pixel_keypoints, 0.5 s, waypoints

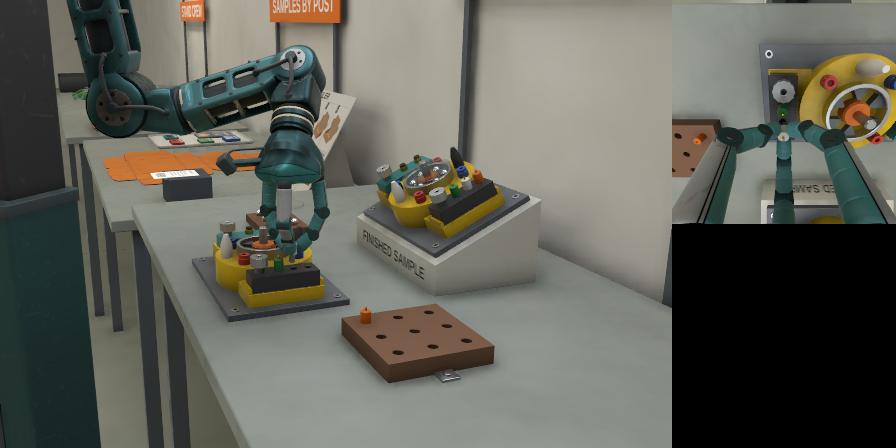R -63 26 1054, 0 96 27, 15 -26 95, 9, tips 0 -13 151, 10 6 152, -11 6 152. Base. Camera 400, 0 -96 -27

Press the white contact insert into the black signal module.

R455408501455534505457528497t500509495i487492492m513492492 B500500500
